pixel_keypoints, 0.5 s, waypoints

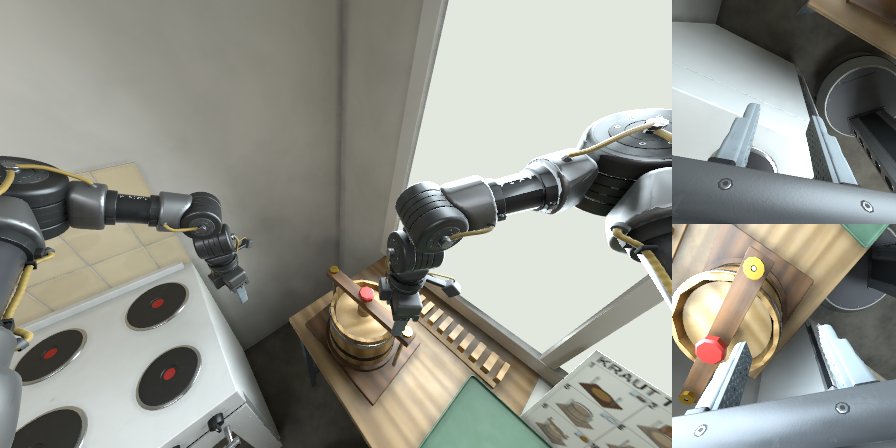R 133 208 512, 0 79 62, -3 62 -79, 64. L -288 204 659, 0 78 62, 77 39 -50, 44. Base. Camera 861, 0 -79 -62

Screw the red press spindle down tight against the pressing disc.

done
